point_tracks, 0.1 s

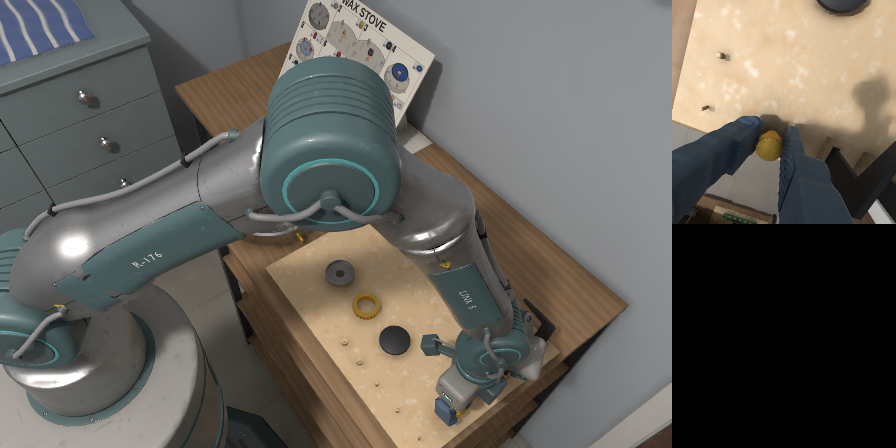R 201 288 863, 1 62 78, 75 -52 41, 24. Camera 893, -1 -62 -78
0: (473.0, 370.1, 0.769)
1: (449.8, 409.0, 0.854)
2: (467.3, 391.3, 0.872)

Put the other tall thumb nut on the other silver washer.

0: (474.7, 366.8, 0.761)
1: (452.1, 405.2, 0.847)
2: (467.6, 389.7, 0.862)
